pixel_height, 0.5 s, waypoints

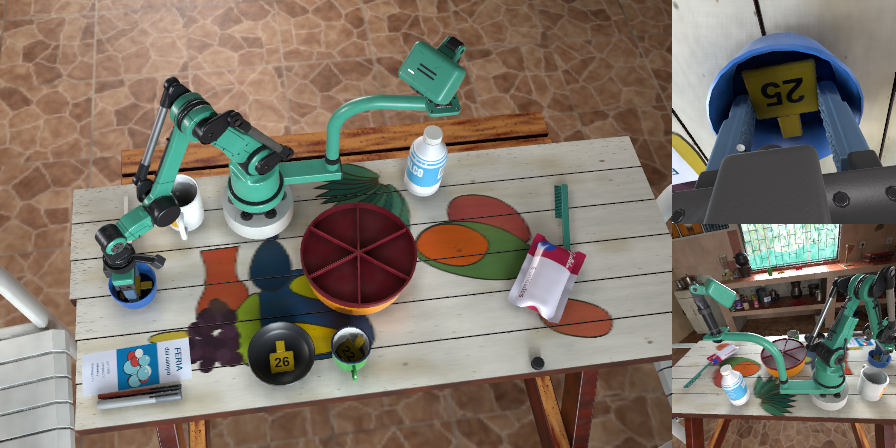R -349 1275 604, 0 100 0, -14 0 99, 43. Camera 1300, 3 86 50, 100 -3 0

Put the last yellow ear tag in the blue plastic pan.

R133285018500500500515
